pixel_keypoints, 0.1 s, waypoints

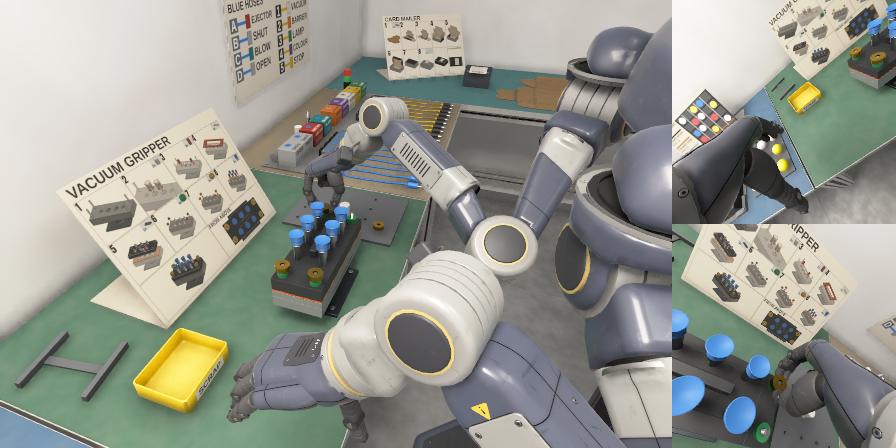R -24 -40 887, 0 82 57, -89 -26 36, 16, tips 14 30 124, 25 62 125, 11 62 125, -10 40 60, -21 39 54. L -31 194 439, 0 82 57, 92 23 -32, 96, tips 15 12 123, 21 -106 124, 4 -106 125, -13 -107 122, -28 -104 102. Base. Camera 1411, 0 -82 -57

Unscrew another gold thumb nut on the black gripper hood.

R487393497492470506482471488t508545474i495477489m494478488r500501497l500501497 L464661499 B501501500
